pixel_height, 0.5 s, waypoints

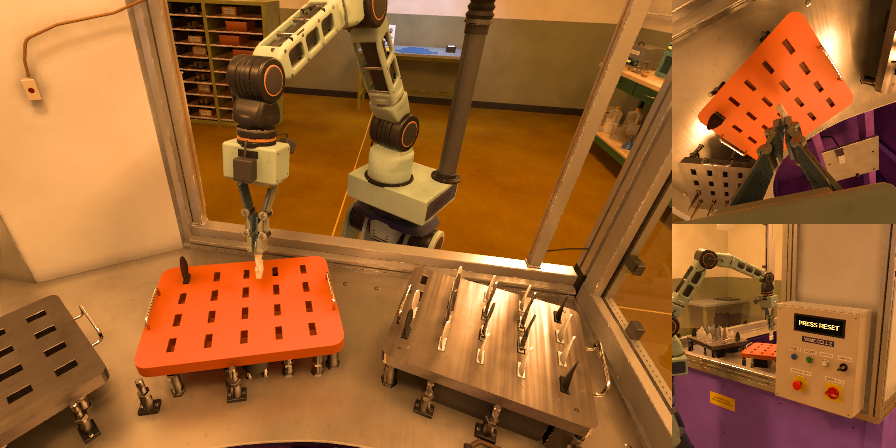R -132 404 559, -5 99 -16, 96 0 -29, 4. Base. Camera 637, 2 54 84, 100 -3 0

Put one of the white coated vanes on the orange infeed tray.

R181249214499481500496 B500500500
